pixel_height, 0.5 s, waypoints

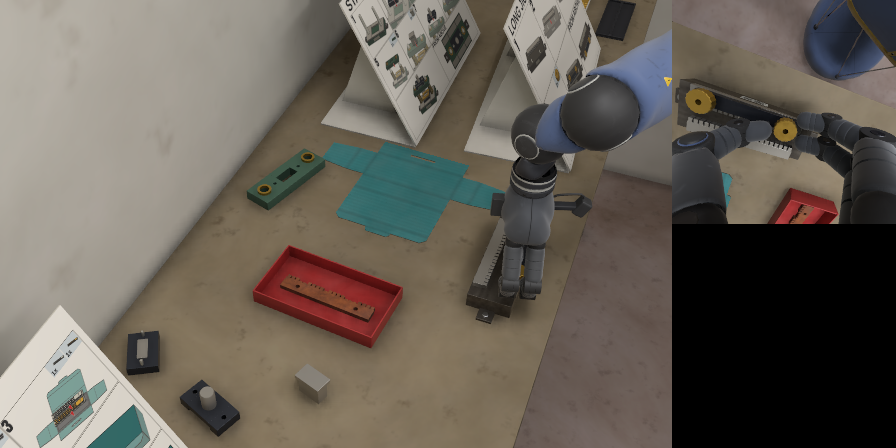R 255 940 868, 0 100 0, -12 0 -99, 28, tips 0 -26 159, 15 24 160, -15 24 160. Base. Camera 987, -1 69 72, 100 1 0

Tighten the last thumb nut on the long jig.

R514274046501457500501t500500500m500500500 B500500500
